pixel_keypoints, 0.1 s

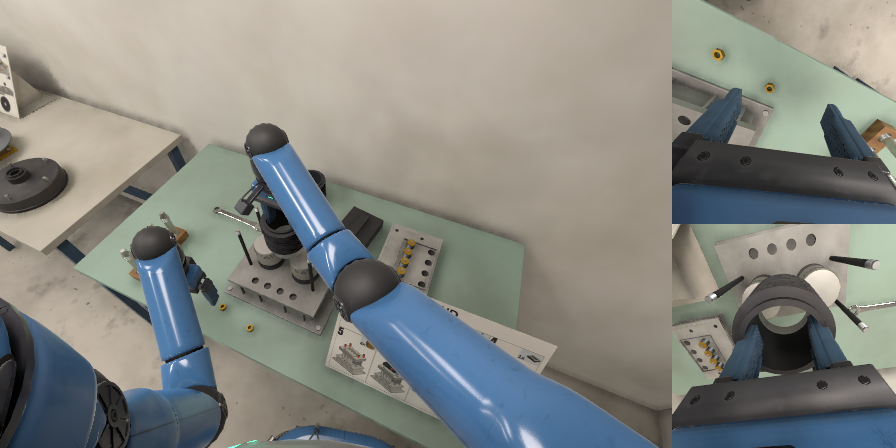R -126 -7 757, 0 61 79, -91 -33 26, 54. L -354 179 799, 0 62 79, -99 -13 10, 94. Base. Camera 881, 0 -62 -79

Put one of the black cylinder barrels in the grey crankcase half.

R439438491463502489429482495 L340570497337601498380611498 B500500500
